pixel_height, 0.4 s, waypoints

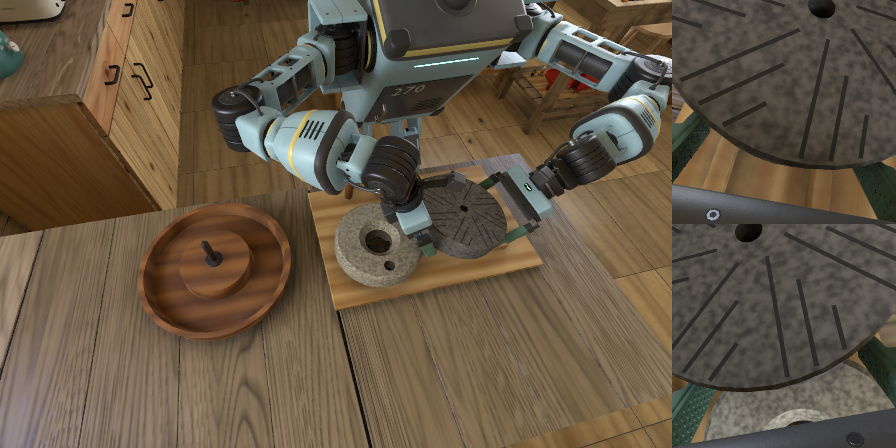R 182 532 345, 44 89 11, 22 1 -98, 110. L 327 560 380, -71 67 -20, -28 -1 96, 110. Base. Camera 634, 3 84 54, 100 -3 0

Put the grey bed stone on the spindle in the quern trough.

R423220111500500491500 L479212096500501500500
